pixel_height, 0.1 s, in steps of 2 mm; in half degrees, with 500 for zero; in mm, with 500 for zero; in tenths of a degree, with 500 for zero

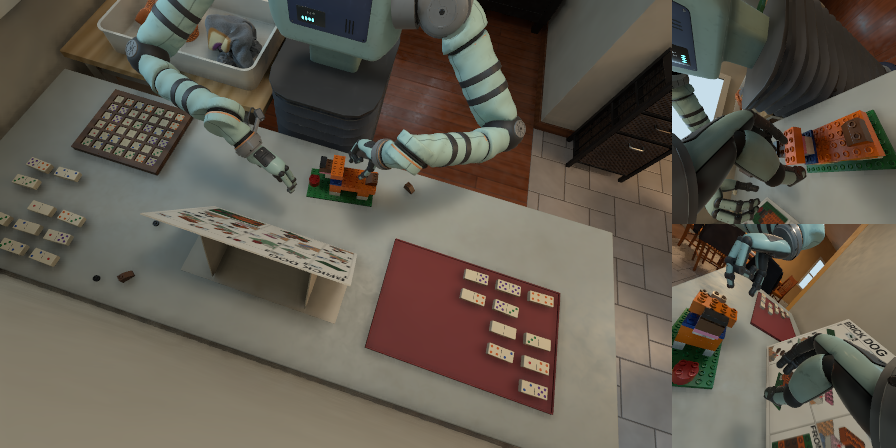R -81 724 414, 25 96 -10, 72 -26 -64, 30, tips 12 18 105, 17 61 106, 3 61 105. L 96 705 452, -30 95 -13, 42 1 -91, 25, tips 13 -14 104, 12 -65 105, 5 -37 62. Base. Camera 1597, 6 92 39, 100 -6 0

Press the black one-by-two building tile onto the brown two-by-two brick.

R286180437500498500501t500500500i500500500m500500500 L362170445499484500499t499500500i500500500m500500500
